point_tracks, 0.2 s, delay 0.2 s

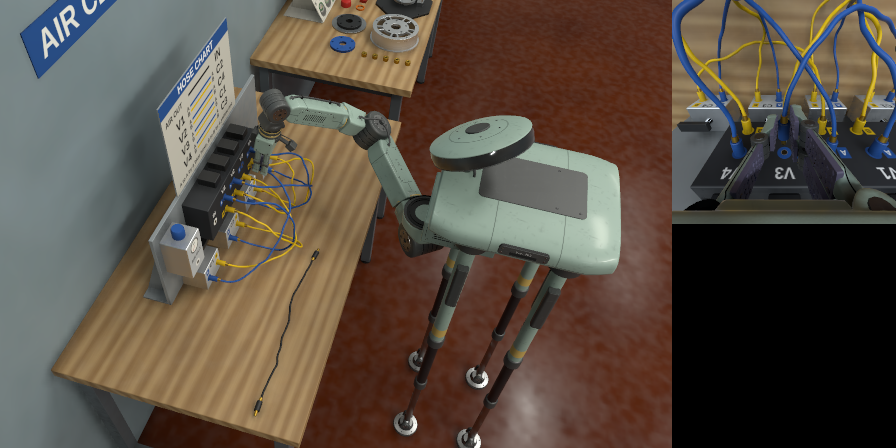R -224 -175 1826, -24 58 78, -27 73 -63, 14. Base. Camera 1528, 4 -64 -76
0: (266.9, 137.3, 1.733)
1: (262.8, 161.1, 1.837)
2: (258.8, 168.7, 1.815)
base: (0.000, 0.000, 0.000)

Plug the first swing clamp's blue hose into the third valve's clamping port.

0: (261.2, 136.4, 1.735)
1: (256.5, 161.7, 1.835)
2: (254.2, 166.1, 1.822)
